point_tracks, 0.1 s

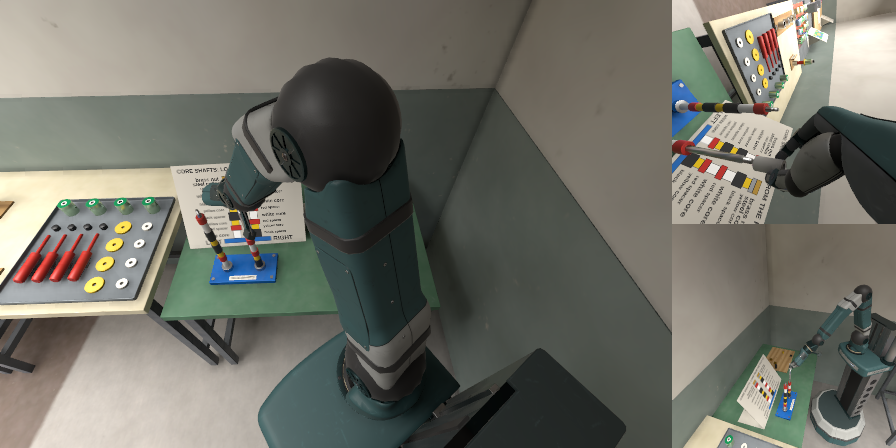R -260 -63 767, 9 -2 100, -99 -11 9, 5, tips 15 32 124, 15 60 126, 7 44 66. Base. Head -36 52. Camera 1645, 0 -62 -78
0: (208.7, 195.1, 0.647)
1: (237.4, 198.8, 0.766)
2: (227.8, 197.8, 0.768)
3: (0.015, 0.032, 0.124)
4: (0.015, 0.060, 0.126)
5: (0.007, 0.044, 0.066)
base: (0.000, 0.000, 0.000)
head: (-0.621, 0.902)

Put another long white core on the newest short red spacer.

0: (208.7, 197.0, 0.650)
1: (236.3, 200.3, 0.769)
2: (228.7, 199.5, 0.770)
3: (0.016, 0.038, 0.122)
4: (0.016, 0.053, 0.124)
